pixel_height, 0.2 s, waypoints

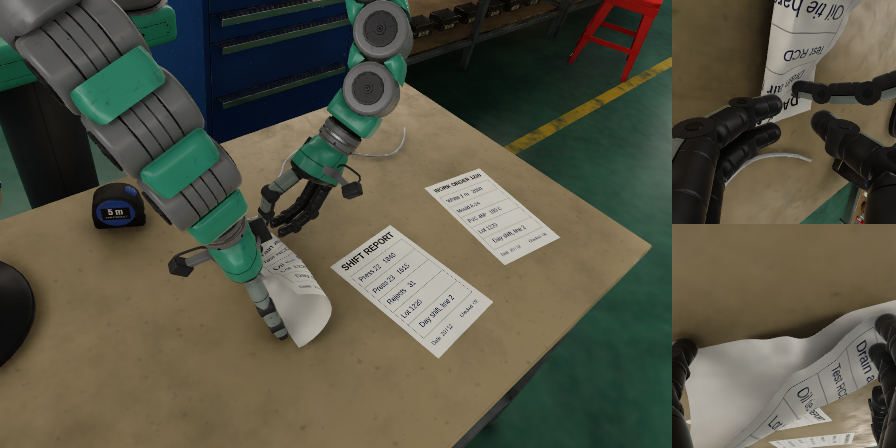R -19 585 450, 34 92 17, -39 -3 92, 126, tips 0 -73 145, 12 72 147, -12 71 147. L -10 557 554, -48 80 -36, -64 -60 -48, 21, tips 0 28 146, 12 -9 146, -12 -9 146. Camera 602, 10 70 71, 99 -14 0

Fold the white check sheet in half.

R262288012501500501486t500504501i500497502m500500499 L272222041502500498496t500495500i500500500m500501500
